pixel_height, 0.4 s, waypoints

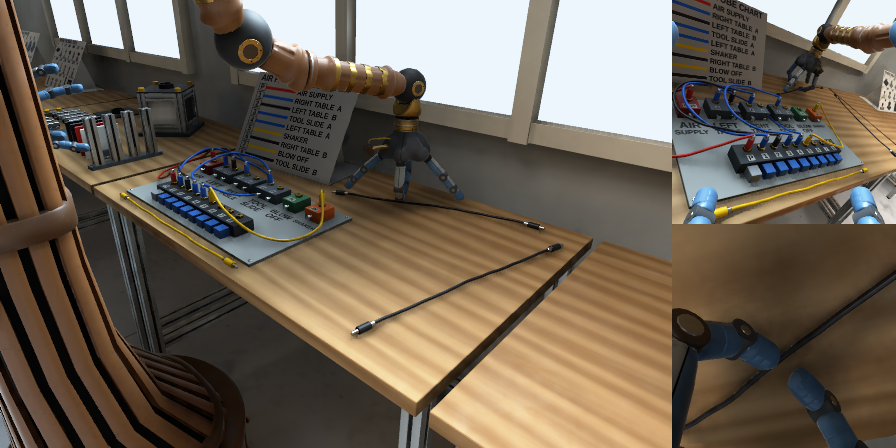R 172 483 1151, 0 100 0, 28 0 96, 16, tips 0 -18 163, 146 0 157, 0 18 163, -146 0 158. L -663 261 1173, 98 -1 19, 5 -95 -32, 195, tips 0 110 179, 110 0 179, 0 -109 179, -109 0 179. Camera 505, 0 44 90, 100 0 0

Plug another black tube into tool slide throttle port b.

R401202002500500500499t500500500i500500500m500500500r500500500 L067110244t500501500i500500500m500500500r499500500
